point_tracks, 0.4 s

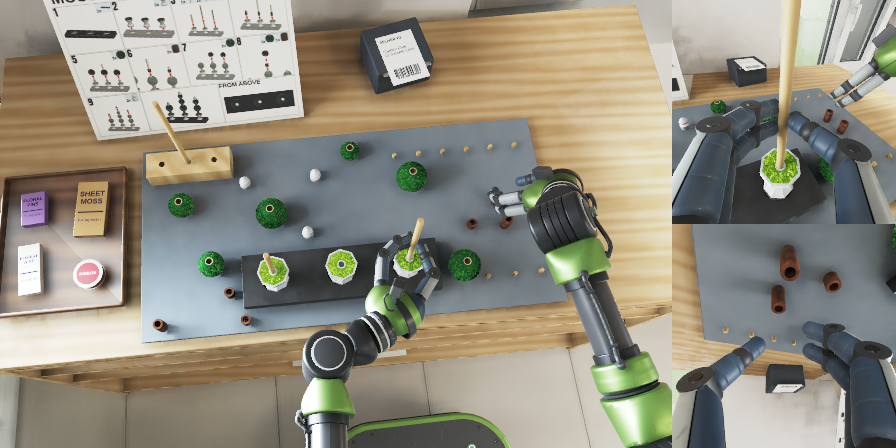R 311 -61 1054, -28 -11 95, -83 53 -18, 34, tips 0 -26 145, 12 25 147, -12 25 147. L 125 36 957, 31 -81 49, 95 30 -10, 5, tips 0 11 145, 12 -11 146, -12 -11 147. Camera 1082, -1 -33 -94
0: (552.6, 192.1, 0.940)
1: (521.8, 180.4, 1.059)
2: (498.1, 196.4, 1.049)
3: (0.000, -0.026, 0.145)
4: (0.012, 0.025, 0.147)
5: (-0.012, 0.025, 0.147)
10: (392.6, 311.7, 0.898)
11: (419.8, 247.9, 0.955)
12: (404.9, 243.2, 0.958)
13: (0.000, 0.011, 0.145)
14: (0.012, -0.011, 0.146)
15: (-0.012, -0.011, 0.147)

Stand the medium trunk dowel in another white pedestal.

0: (552.5, 192.2, 0.940)
1: (521.7, 180.5, 1.059)
2: (498.0, 196.5, 1.049)
3: (0.000, -0.027, 0.145)
10: (392.5, 313.4, 0.910)
11: (417.9, 249.9, 0.968)
12: (406.1, 246.2, 0.970)
13: (0.000, 0.004, 0.142)
14: (0.012, -0.004, 0.144)
15: (-0.012, -0.005, 0.144)
